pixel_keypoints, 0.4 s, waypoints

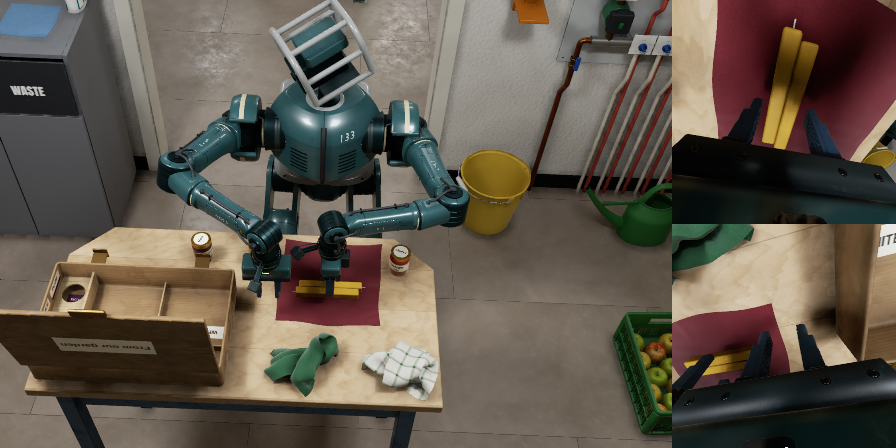R -163 164 1842, -3 66 75, -100 -4 -1, 32. L -15 144 1918, -3 66 75, 3 -75 66, 54. Base. Camera 1586, 3 -66 -75

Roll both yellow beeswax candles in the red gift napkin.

R431557501446603501421601501 L500544496497573495500605497 B500500500
